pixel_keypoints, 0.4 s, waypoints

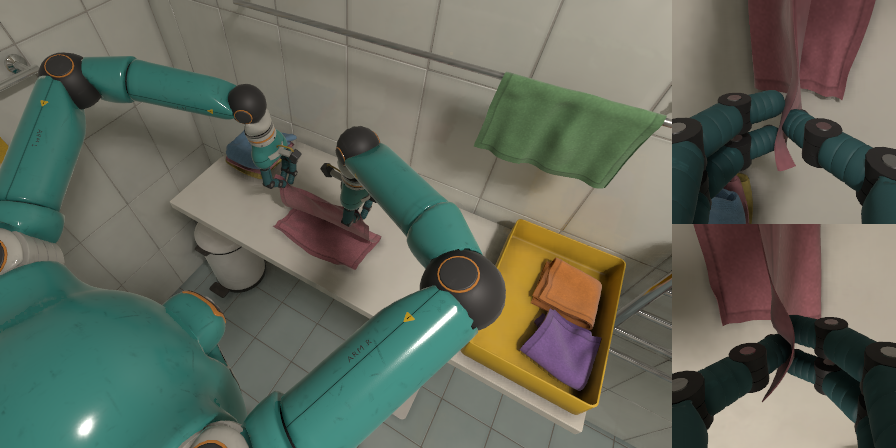R 47 -20 840, 4 45 89, 52 -77 36, 0, tips 0 -5 142, 12 6 145, -12 7 145. L -124 -104 908, 18 51 84, -52 78 -36, 0, tips 0 7 144, 12 -8 146, -12 -8 145. Base. Camera 1667, -2 -61 -79

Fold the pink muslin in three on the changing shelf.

R516458508514506505518496506t500507496i500493497m500492497 L428399507441453505446444506t500489495i500509496m500509497
